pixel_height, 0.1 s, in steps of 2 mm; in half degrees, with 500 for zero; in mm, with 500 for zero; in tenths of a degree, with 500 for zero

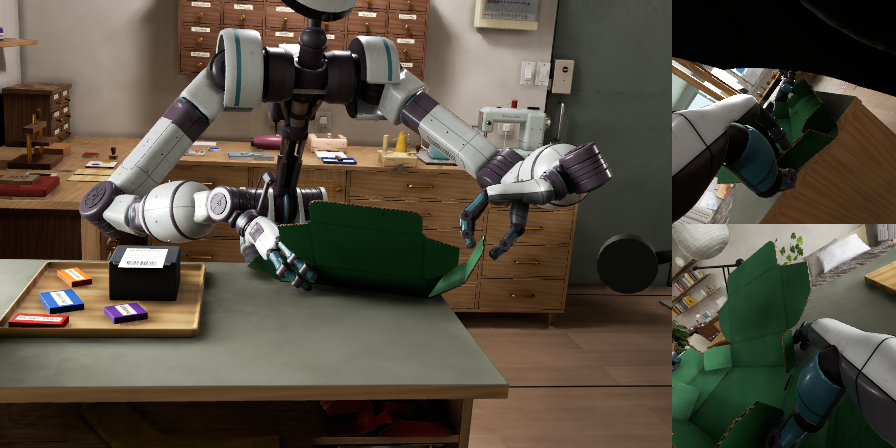R -13 476 1528, 87 50 -5, -5 0 -100, 119, tips 21 -35 139, 30 151 139, 6 151 140. L 320 400 1491, -38 89 -27, 92 34 -19, 31, tips 22 -33 153, 30 -83 154, 6 -84 154. Base. Camera 1361, 1 24 97, 100 -6 0

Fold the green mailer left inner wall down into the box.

R316266442t500500500i500500500m500500500 L480250474500500500503t500502501i500498501m500499501 B500500500
